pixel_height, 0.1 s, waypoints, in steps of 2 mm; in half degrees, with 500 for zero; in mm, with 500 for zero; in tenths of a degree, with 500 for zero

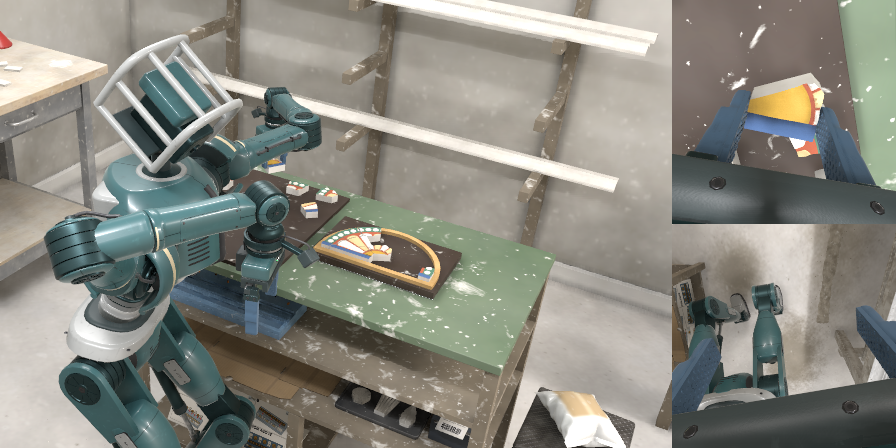R -62 827 1126, 0 100 0, -20 0 -98, 110. L -103 1049 2173, 0 100 0, 83 0 56, 53. Base. Camera 1965, 4 50 87, 100 -8 0

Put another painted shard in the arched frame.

R261307568500500500500 L319179459500555499491 B500500500
